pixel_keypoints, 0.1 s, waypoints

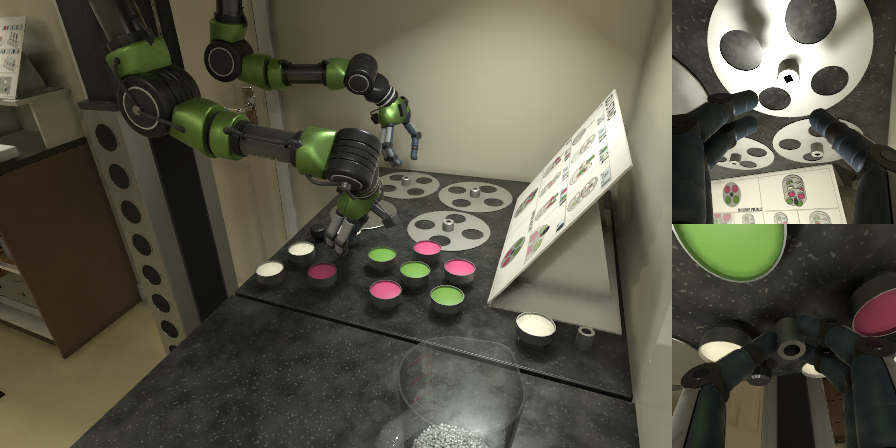R 16 35 866, -23 73 65, -58 43 -69, 10, tips 0 -12 144, 12 17 146, -12 14 146. L 177 -173 1154, 26 95 20, 83 -32 46, 42, tips 0 30 146, 12 -29 147, -12 -29 147. Base. Camera 1353, -7 -88 -48

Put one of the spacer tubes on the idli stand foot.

R526400494511472491506479499t500513494i500487495m500491497 L556330500575396499560404502t500500500i500500500m500500500 B500500500
